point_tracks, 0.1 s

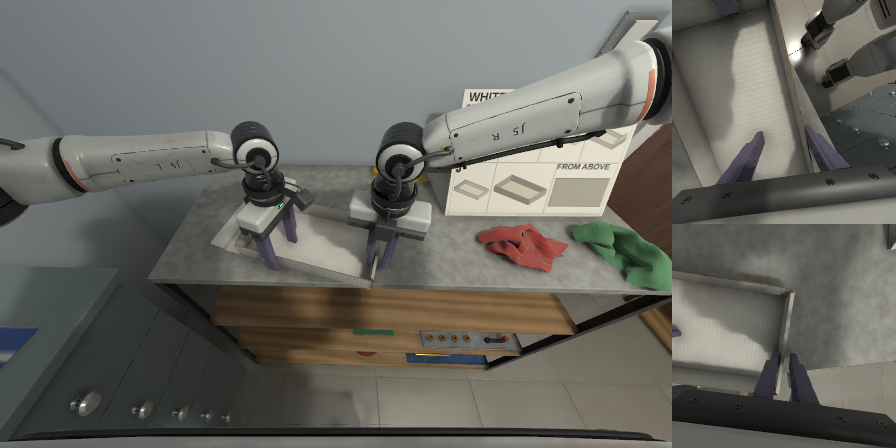R 90 77 497, 1 66 75, 96 21 -20, 20. L -123 62 534, 0 68 73, -38 68 -63, 73. Base. Head 0 49. Camera 1351, 0 -66 -75
0: (385.3, 221.8, 0.407)
1: (367.6, 256.5, 0.501)
2: (386.1, 261.0, 0.493)
10: (271.7, 213.0, 0.446)
11: (270.8, 265.7, 0.505)
12: (291.8, 235.5, 0.564)
base: (0.000, 0.000, 0.000)
head: (0.000, 0.848)

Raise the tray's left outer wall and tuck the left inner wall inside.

0: (381.2, 222.8, 0.414)
1: (367.1, 257.8, 0.507)
2: (385.2, 261.7, 0.498)
10: (271.6, 215.3, 0.453)
11: (269.7, 267.9, 0.509)
12: (290.5, 238.2, 0.570)
head: (0.003, 0.847)
